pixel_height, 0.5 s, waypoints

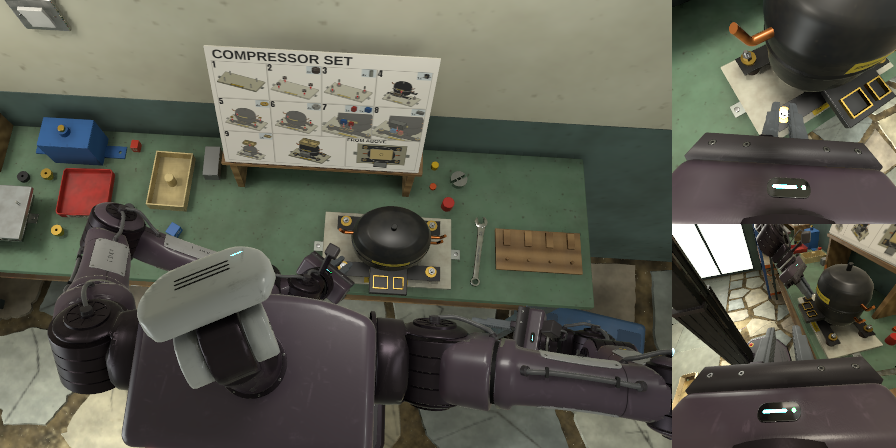R 274 1149 171, -89 40 23, 26 0 97, 24. L 18 1283 338, 41 76 50, 77 0 -64, 12. Base. Camera 1339, 0 95 32, 100 0 0

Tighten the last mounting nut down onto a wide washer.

R476330190 L343263057500508500488 B500500500
